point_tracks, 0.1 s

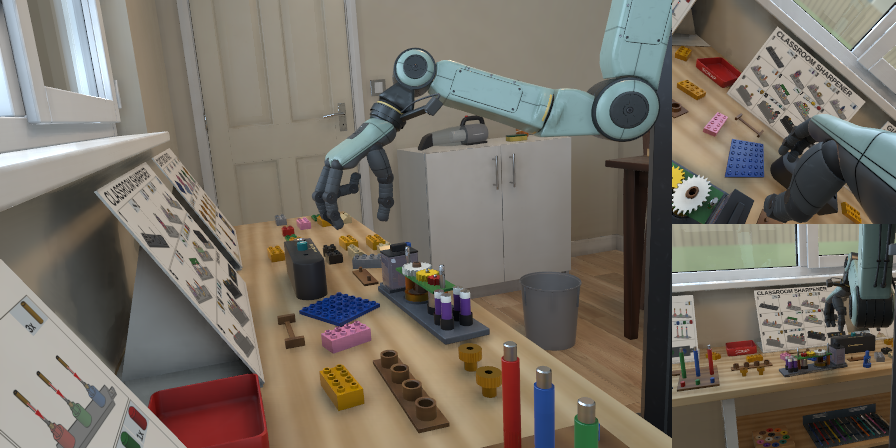R 41 -16 905, 9 97 21, -96 14 -24, 64, tips 19 15 149, 31 98 150, 8 97 150, -13 49 80. Base. Camera 325, -9 -97 -21
0: (352.9, 144.0, 0.879)
1: (381.3, 210.7, 0.914)
2: (335.2, 217.2, 0.895)
3: (0.019, 0.015, 0.149)
4: (0.031, 0.098, 0.150)
5: (0.008, 0.097, 0.150)
6: (-0.013, 0.049, 0.080)
base: (0.000, 0.000, 0.000)

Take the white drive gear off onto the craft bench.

0: (368.0, 144.2, 0.856)
1: (396.8, 212.5, 0.892)
2: (350.1, 219.6, 0.871)
